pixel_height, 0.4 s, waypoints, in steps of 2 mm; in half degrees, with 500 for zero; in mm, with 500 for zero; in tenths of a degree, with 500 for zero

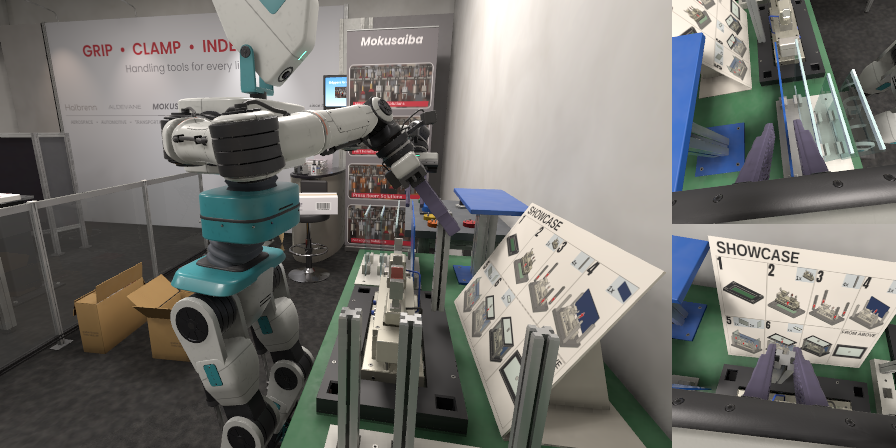R 226 180 683, 61 79 -12, -19 0 -98, 25. L 239 210 1069, -12 79 -60, -98 0 19, 30. Base. Camera 1223, 0 25 97, 100 0 0

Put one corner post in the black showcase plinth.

R444214521501500499475 L414201507500500500500 B500500500
